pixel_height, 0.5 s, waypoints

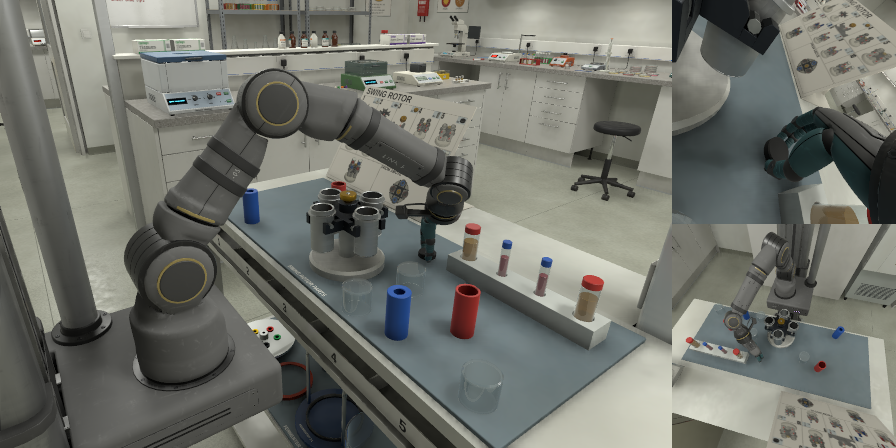R 187 432 814, 0 100 0, 10 0 100, 29, tips 13 18 104, 18 61 105, 3 60 105. Base. Camera 462, 0 42 91, 100 -1 0

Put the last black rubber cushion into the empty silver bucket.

R417204132500491500485t501510498i500493498m500497499
